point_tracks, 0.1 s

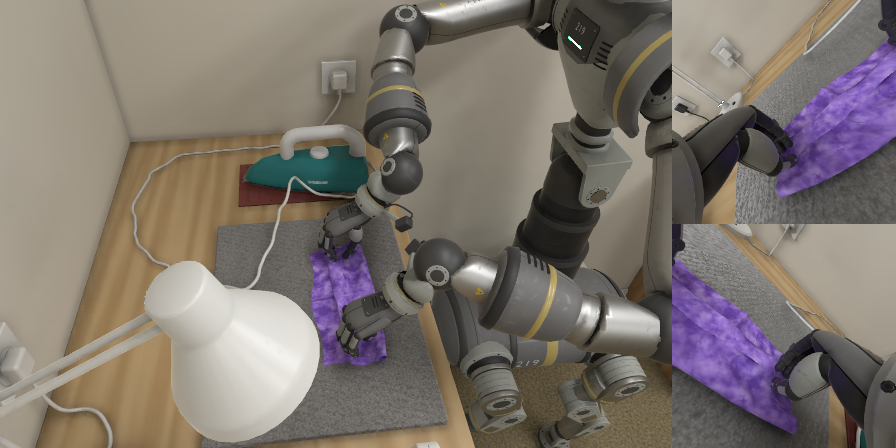R 8 58 955, -5 73 68, -99 7 -14, 9, tips 13 29 103, 17 50 105, 3 50 105, -10 51 102, -24 53 92. L 39 182 821, -4 73 68, 99 -7 14, 9, tips 13 -29 104, 17 -50 105, 4 -50 105, -11 -51 102, -23 -53 92. Camera 1633, 1 -73 -69
0: (342.8, 205.7, 0.873)
1: (346.7, 253.1, 0.957)
2: (331.7, 254.3, 0.953)
3: (0.013, 0.029, 0.103)
4: (0.017, 0.050, 0.105)
5: (0.003, 0.050, 0.105)
6: (-0.010, 0.051, 0.102)
7: (-0.024, 0.053, 0.092)
10: (365.3, 288.2, 0.739)
11: (367.7, 334.9, 0.823)
12: (350.4, 336.7, 0.819)
13: (0.013, -0.029, 0.104)
14: (0.017, -0.050, 0.105)
15: (0.004, -0.050, 0.105)
16: (-0.011, -0.051, 0.102)
17: (-0.023, -0.053, 0.092)

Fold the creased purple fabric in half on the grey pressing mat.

0: (342.9, 207.5, 0.875)
1: (347.1, 254.5, 0.960)
2: (331.2, 255.8, 0.955)
3: (0.013, 0.028, 0.105)
4: (0.018, 0.051, 0.105)
7: (-0.023, 0.053, 0.092)
10: (365.2, 289.9, 0.742)
11: (367.9, 336.3, 0.826)
12: (350.0, 338.2, 0.821)
13: (0.013, -0.028, 0.105)
14: (0.017, -0.051, 0.106)
15: (0.004, -0.051, 0.105)
